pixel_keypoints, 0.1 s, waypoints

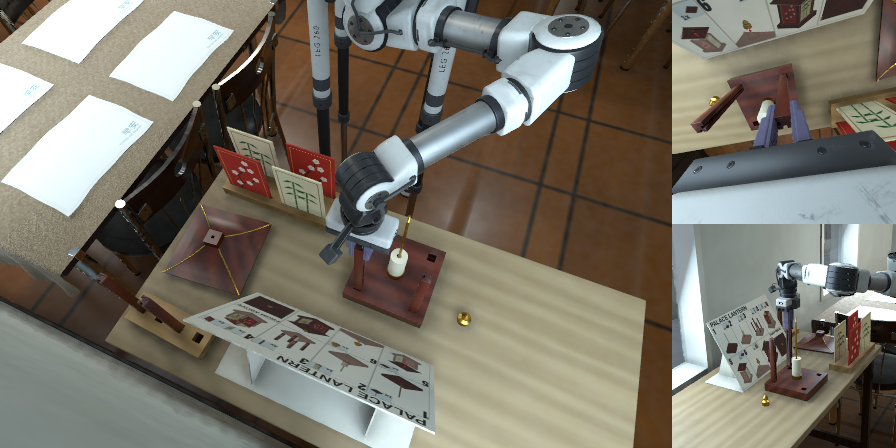R 45 49 777, 2 48 88, -92 -34 21, 17. Base. Camera 929, -3 -48 -88

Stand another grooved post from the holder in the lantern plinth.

R525495510528544511518538507 B500501500
